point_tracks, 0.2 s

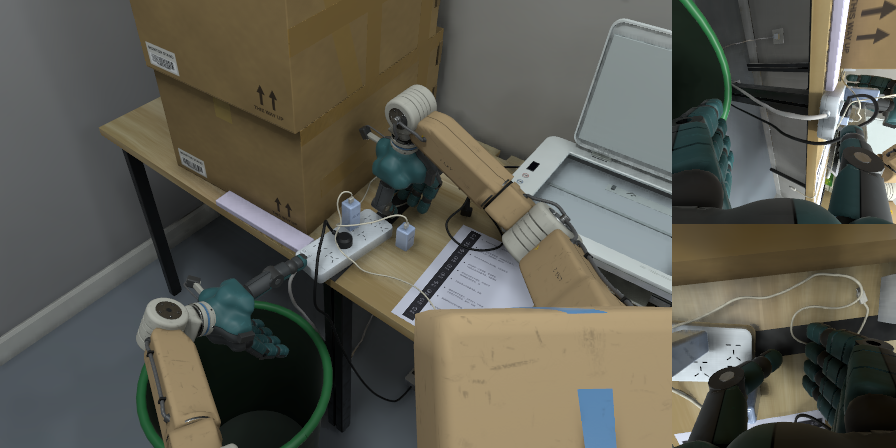R 133 -44 1259, -2 63 78, 70 -54 46, 31, tips 0 -16 180, 43 42 183, 14 42 183, -14 42 183, -43 42 183. L -111 158 1147, 67 -5 75, 36 -86 -37, 156, tips 0 97 180, 43 -93 183, 14 -93 183, -14 -93 183, -43 -93 183. Camera 1632, -1 -72 -69
0: (401.4, 164.6, 1.165)
1: (387.8, 209.4, 1.247)
2: (403.1, 197.1, 1.270)
3: (0.000, -0.016, 0.180)
4: (0.043, 0.042, 0.183)
5: (0.014, 0.042, 0.183)
6: (-0.014, 0.042, 0.183)
7: (-0.043, 0.042, 0.183)
10: (231.7, 311.6, 1.057)
11: (294.1, 265.5, 1.114)
12: (265.8, 336.4, 1.179)
13: (0.000, 0.097, 0.180)
14: (0.043, -0.093, 0.183)
15: (0.014, -0.093, 0.183)
16: (-0.014, -0.093, 0.183)
17: (-0.043, -0.093, 0.183)

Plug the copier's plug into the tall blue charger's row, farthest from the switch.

0: (401.4, 164.4, 1.163)
1: (387.8, 209.3, 1.245)
2: (403.1, 196.9, 1.268)
3: (0.000, -0.015, 0.180)
10: (231.6, 311.6, 1.057)
11: (294.0, 265.5, 1.114)
12: (265.8, 336.4, 1.180)
